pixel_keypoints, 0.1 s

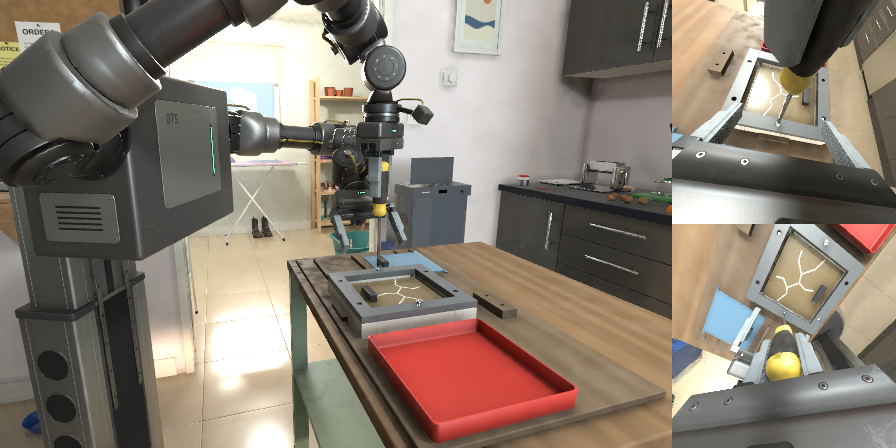R 82 -65 728, 0 97 24, -50 20 -84, 33. L 74 33 767, 24 77 -59, -95 7 -29, 110. Base. Camera 1216, 0 -97 -23

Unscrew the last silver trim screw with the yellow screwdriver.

R544349502547447478538449526 L520457500 B500500500
